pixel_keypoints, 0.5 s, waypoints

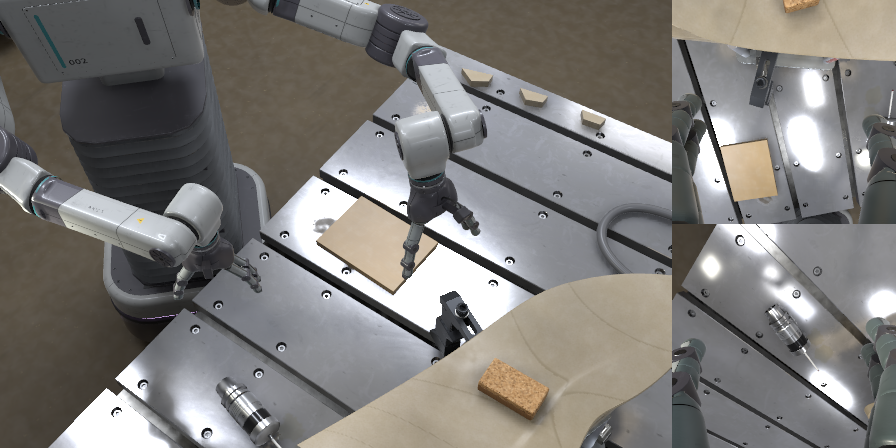R -223 120 1439, 4 59 80, 99 -14 5, 126, tips 0 -75 146, 12 74 147, -12 74 147. L 182 42 1340, 21 73 64, -79 52 -33, 126, tips 0 75 145, 12 -74 147, -12 -74 147. Camera 1540, -5 -60 -80

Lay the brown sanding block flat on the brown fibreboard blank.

R377570537350627535424612535 L591493539569597538629533537
